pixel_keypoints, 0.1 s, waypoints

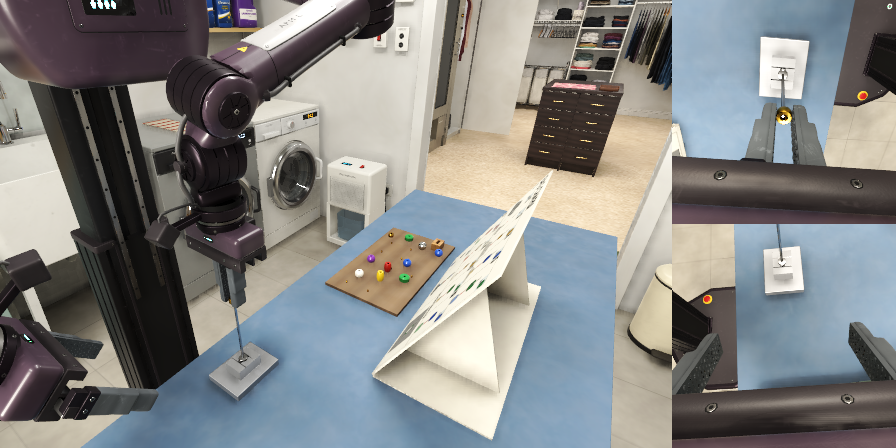R -252 169 426, 39 40 83, 81 27 -51, 110. L -152 104 552, -1 88 47, -81 -28 51, 13. Base. Camera 510, 0 -88 -47

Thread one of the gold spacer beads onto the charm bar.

R160704501 L385502504390603500402613505 B500500500
